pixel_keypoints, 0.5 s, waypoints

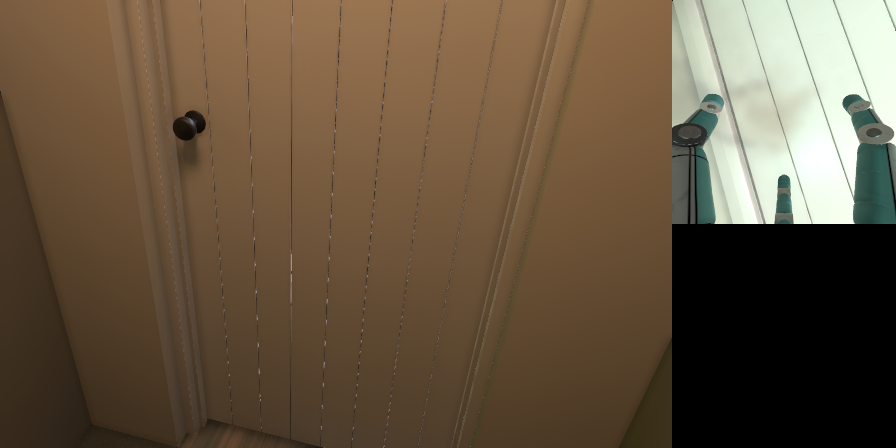R -262 246 1645, -18 81 -55, 61 -35 -71, 142, tips 0 -81 147, 69 40 148, -68 40 148. Camera 1435, 5 -86 -50

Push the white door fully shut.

R429557517407615517433596519t500499500i502501499m498501499
